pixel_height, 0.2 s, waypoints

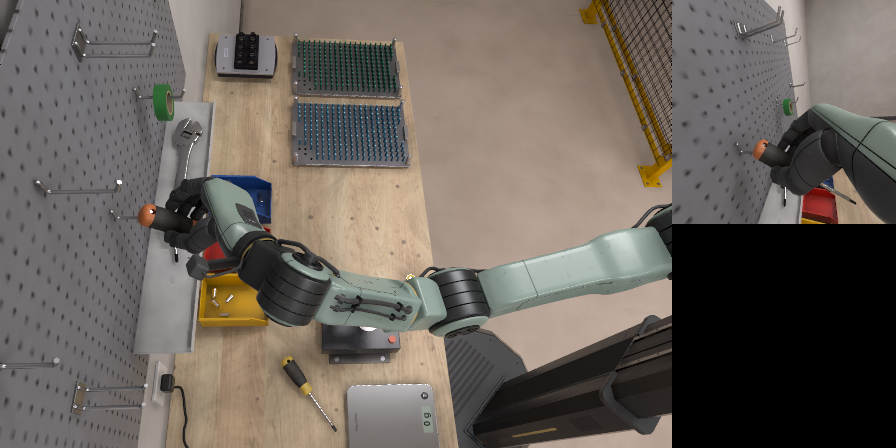R -175 681 341, -73 67 10, 2 -12 99, 27, tips 21 35 148, 27 82 150, 5 80 149, -16 78 146. Camera 1293, 8 89 46, 100 -10 0

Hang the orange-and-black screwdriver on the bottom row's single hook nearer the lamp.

R175221612500500499501t500500500i500500500m500501500r500501500
